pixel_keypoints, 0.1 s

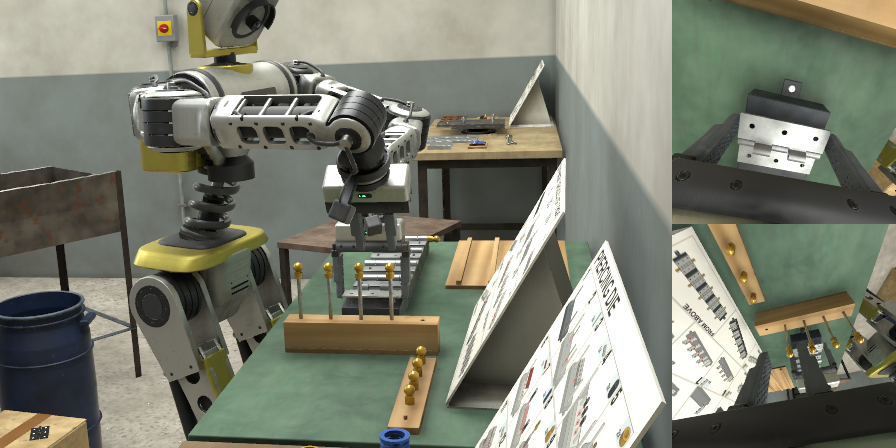R 56 22 1292, 14 71 69, -98 0 20, 33. L 62 113 1578, 5 97 22, -98 0 20, 100. Base. Camera 511, -5 -97 -22

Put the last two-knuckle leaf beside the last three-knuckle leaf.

R528426500557522500520522500 L533498500504600500567600501 B500500500
